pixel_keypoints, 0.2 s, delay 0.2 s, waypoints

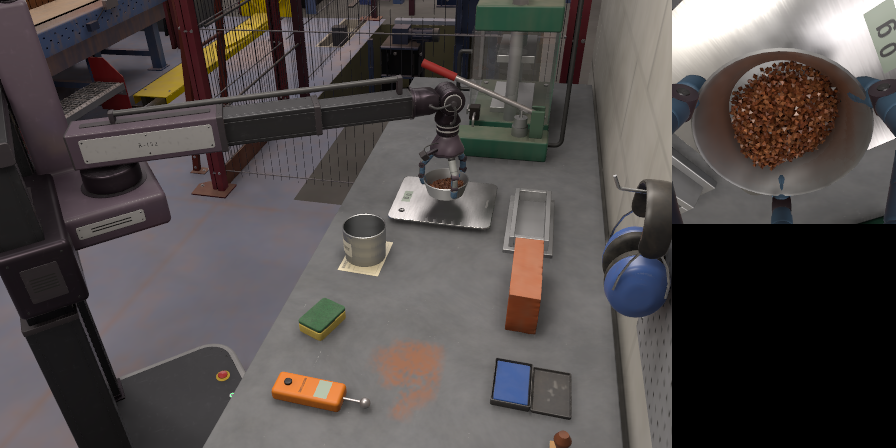R 307 -119 1680, 7 83 55, -16 -54 83, 110, tips 0 -68 147, 54 28 147, -54 28 147. Camera 926, -7 -83 -55

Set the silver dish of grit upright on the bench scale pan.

R609382502615455507602424499t502515502i480485499m512491500
